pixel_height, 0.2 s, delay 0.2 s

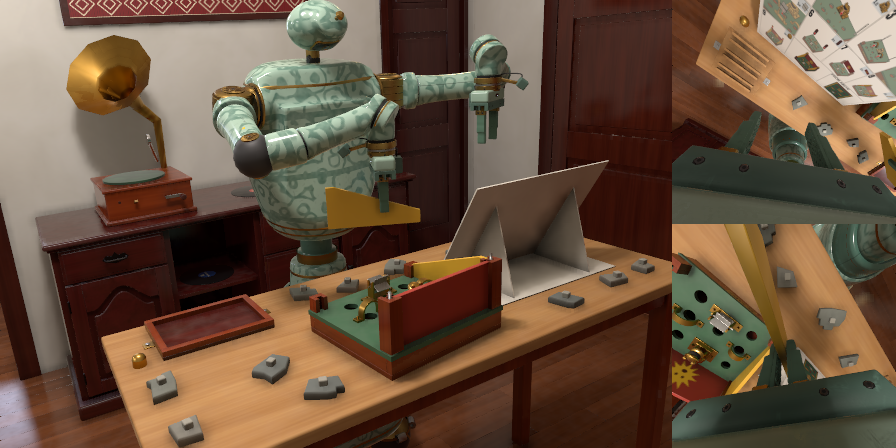R 89 343 1271, 0 100 0, -4 0 100, 9. L 381 232 1489, 0 100 0, -60 0 -80, 62. Base. Camera 555, -2 29 96, 100 6 0

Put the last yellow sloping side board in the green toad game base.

R383205213500500500491 L487136323500500500500 B494483480
